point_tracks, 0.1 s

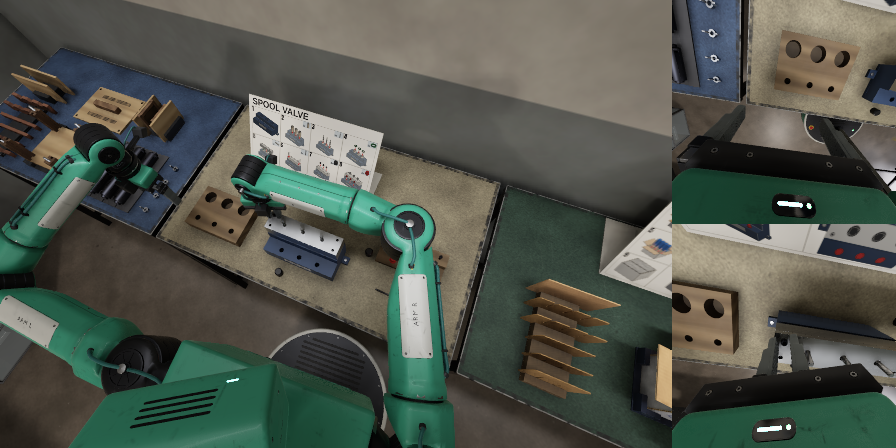R -180 -29 904, 7 40 92, 100 4 -9, 18. L -481 -84 846, 7 39 92, 91 35 -22, 110. Base. Camera 942, -7 -39 -92
0: (261.2, 192.8, 0.794)
1: (266.7, 212.6, 0.906)
2: (279.3, 213.0, 0.902)
10: (127.5, 167.6, 0.737)
11: (176.8, 200.1, 0.832)
12: (139.1, 184.5, 0.861)
base: (0.000, 0.000, 0.000)

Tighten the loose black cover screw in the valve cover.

0: (261.5, 192.4, 0.795)
1: (269.9, 212.4, 0.905)
2: (276.6, 212.7, 0.904)
10: (127.5, 167.6, 0.736)
11: (176.8, 200.1, 0.832)
12: (139.0, 184.6, 0.861)
